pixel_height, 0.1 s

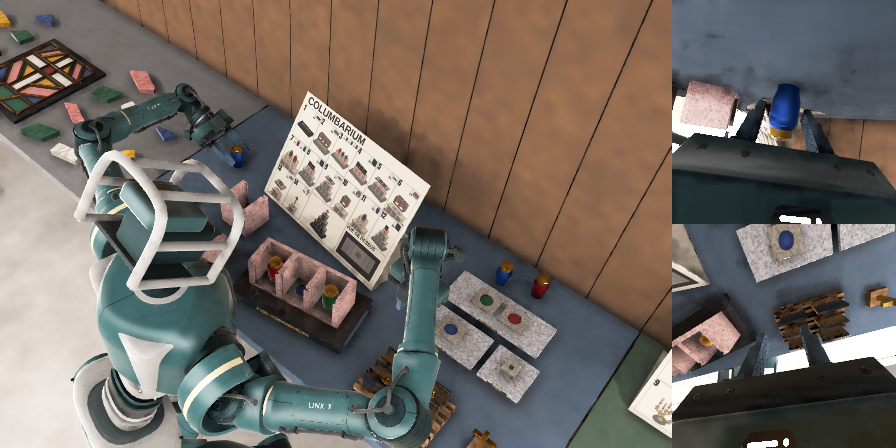R 196 1107 736, 0 100 0, 70 0 -71, 45. L -219 1270 1343, 70 55 -45, 54 0 84, 50. Base. Camera 1308, 3 75 66, 100 -4 0

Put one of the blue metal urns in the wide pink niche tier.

L235151049505505507500 B500500500
